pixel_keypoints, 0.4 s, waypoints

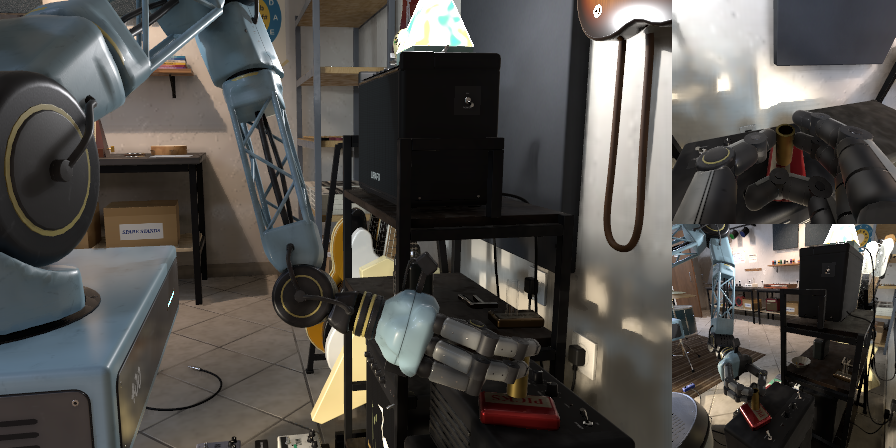R 224 174 724, 95 28 -13, -18 17 -97, 19, tips 0 -21 176, 30 19 178, 0 21 174, -30 -25 120. Camera 382, -1 -99 -17

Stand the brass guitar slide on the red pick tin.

R581671500671707491673718511t500508497i500500500m500492497r500500500
